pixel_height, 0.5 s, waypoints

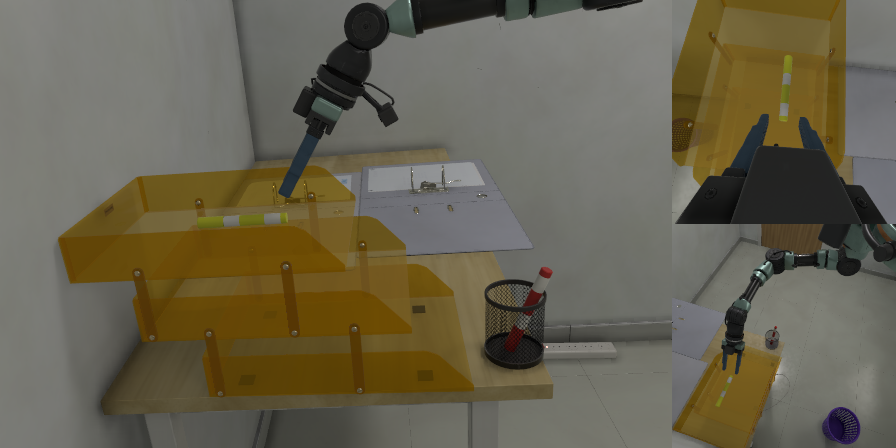R -90 255 830, -53 85 2, 5 0 100, 44. Camera 506, -3 37 93, 100 9 0

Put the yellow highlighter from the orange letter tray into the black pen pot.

R274213203500500500500
